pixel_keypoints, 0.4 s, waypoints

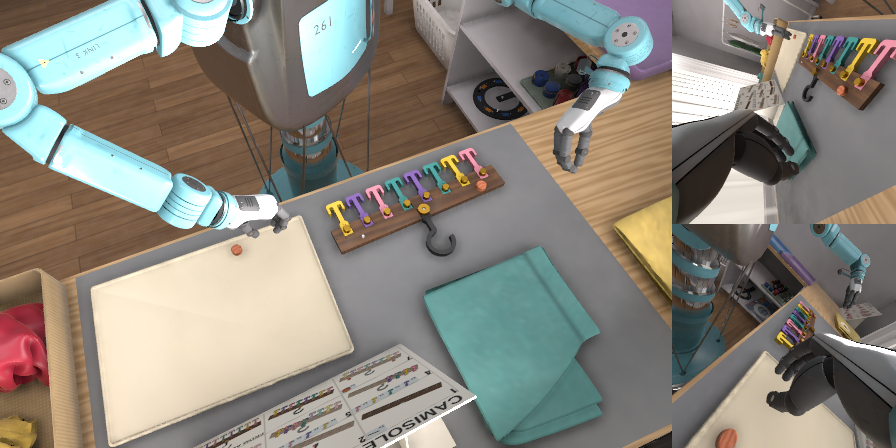R -143 10 933, 5 49 87, 93 -35 15, 27, tips 15 26 124, 24 68 125, 6 68 125. L 455 -118 886, 22 83 51, 86 -41 31, 10, tips 15 -34 124, 21 -59 125, 4 -59 125. Base. Camera 880, -5 -49 -87

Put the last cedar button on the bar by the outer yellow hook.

R383481517386533515410519516t500500500i500500500m500500500 L738316500741401501728412499t500500500i500500500m500500500
